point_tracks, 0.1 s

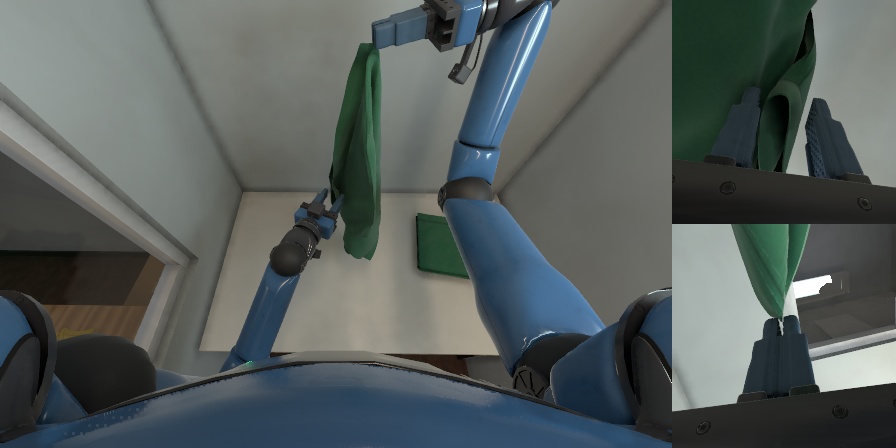R 67 -282 364, -97 24 6, 17 83 -53, 3. L -9 -71 661, 41 -66 63, -91 -35 22, 39. Base. Head 0 57. Camera 956, 0 -54 -84
0: (461.1, 10.2, 0.357)
1: (378.3, 30.3, 0.370)
2: (382.4, 36.7, 0.358)
10: (310.5, 226.1, 0.586)
11: (321.8, 193.0, 0.668)
12: (341.5, 200.1, 0.655)
base: (0.000, 0.000, 0.000)
head: (-0.001, 0.999)

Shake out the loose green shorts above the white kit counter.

0: (461.2, 10.0, 0.357)
1: (378.1, 29.6, 0.370)
2: (382.7, 36.6, 0.357)
10: (311.5, 224.6, 0.590)
11: (324.7, 192.6, 0.671)
12: (340.1, 198.1, 0.660)
head: (-0.002, 0.999)
